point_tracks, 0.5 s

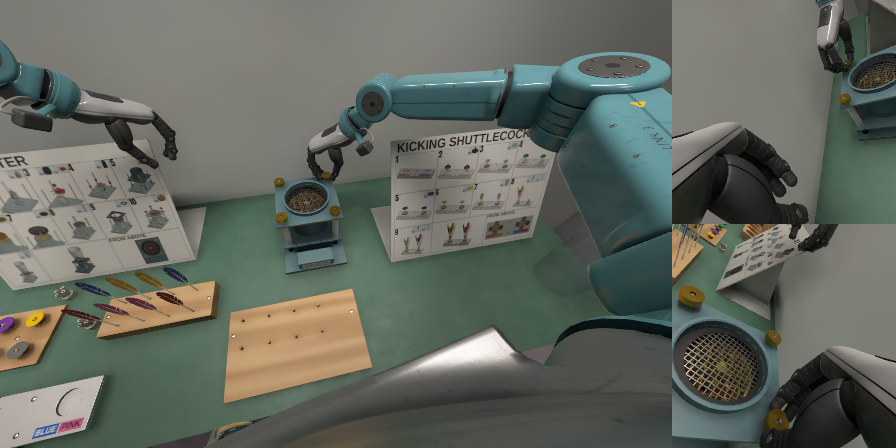R -26 -126 573, 0 60 80, -95 -25 19, 18, tips 14 29 124, 21 62 126, 4 62 125. L -358 -136 457, 0 60 80, -57 66 -50, 19, tips 15 -30 125, 21 -64 126, 4 -64 125. Base. Head -19 53. Camera 535, 0 -60 -80
0: (322.5, 129.9, 0.477)
1: (331.7, 175.2, 0.570)
2: (317.7, 172.1, 0.577)
3: (0.014, 0.029, 0.124)
4: (0.021, 0.062, 0.126)
5: (0.004, 0.062, 0.125)
10: (113.2, 93.9, 0.361)
11: (150.2, 161.5, 0.447)
12: (168.6, 151.7, 0.467)
13: (0.015, -0.030, 0.125)
14: (0.021, -0.064, 0.126)
15: (0.004, -0.064, 0.125)
base: (0.000, 0.000, 0.000)
head: (-0.331, 0.921)

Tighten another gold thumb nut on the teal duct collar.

0: (322.4, 129.4, 0.477)
1: (328.6, 174.7, 0.570)
2: (320.8, 171.9, 0.576)
3: (0.016, 0.045, 0.119)
4: (0.020, 0.051, 0.122)
5: (0.004, 0.057, 0.123)
10: (113.1, 94.0, 0.361)
11: (150.2, 161.5, 0.447)
12: (168.7, 151.6, 0.467)
14: (0.021, -0.065, 0.126)
head: (-0.329, 0.921)
